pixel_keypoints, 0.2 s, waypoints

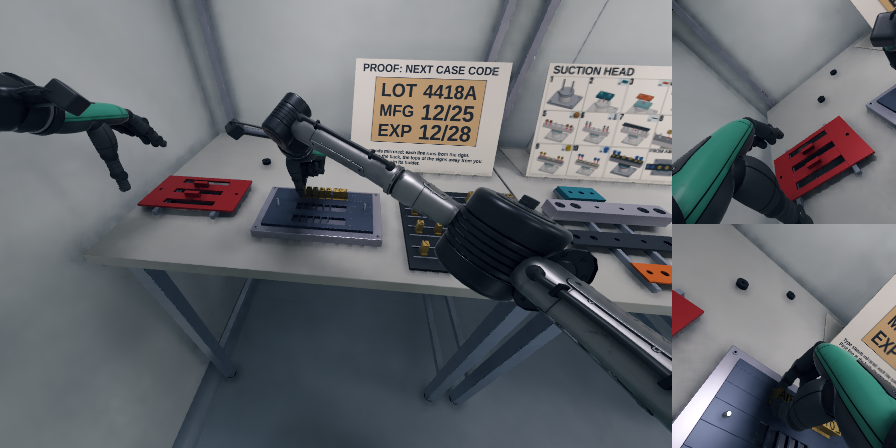R -81 -87 592, -1 74 67, 12 -66 74, 2, tips 15 34 124, 16 57 125, 7 44 63, -10 42 56, -22 42 51. L -358 -116 454, 2 56 83, -11 82 -56, 96, tips 15 12 123, 21 -106 124, 4 -106 125, -13 -107 122, -28 -104 102. Base. Camera 371, 1 -74 -67

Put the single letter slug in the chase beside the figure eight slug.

R461373501465447506467442497t500503499i501496499m500500500r500500500l501499501 B500500500
